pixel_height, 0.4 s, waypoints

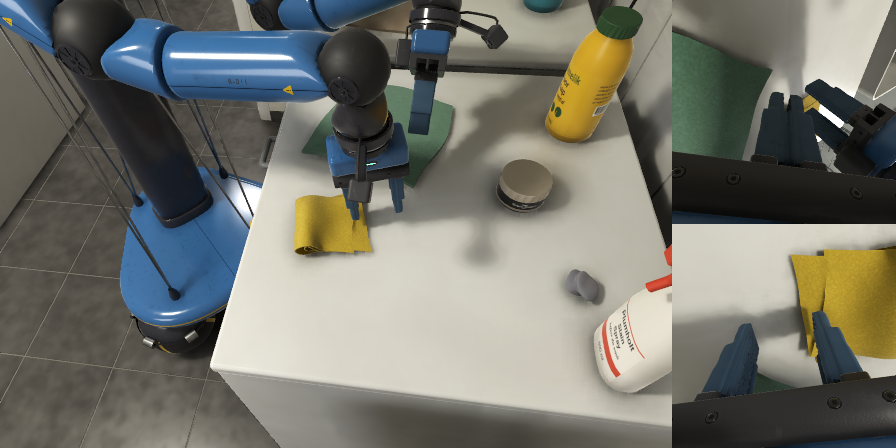R 31 517 395, 12 99 -3, -99 12 -10, 50. L 98 471 499, -14 74 -66, -16 -67 -72, 4. Camera 554, -4 82 57, 100 5 0

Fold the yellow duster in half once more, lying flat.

R362191067505499494500 L418125083500500500503
